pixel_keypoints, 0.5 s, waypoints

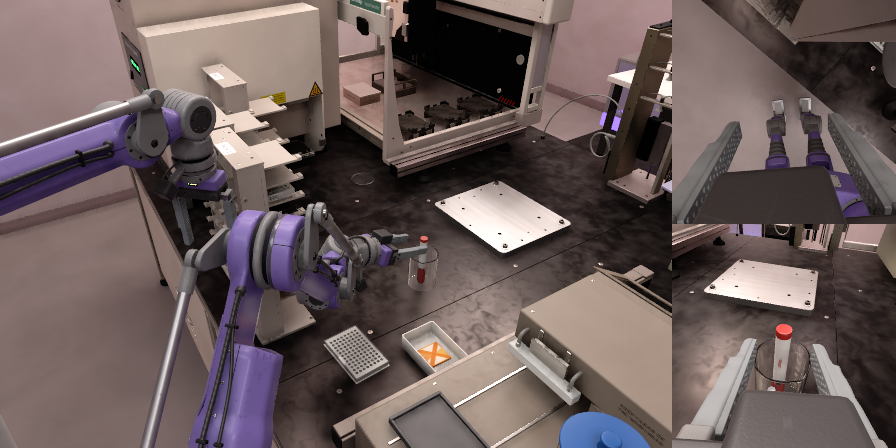R 178 46 1215, 74 -7 66, 62 43 -65, 50. L -221 30 930, 3 82 57, 96 13 -24, 80. Camera 875, -3 -82 -57

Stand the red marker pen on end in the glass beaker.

R522521450545499463576530444 L363436499
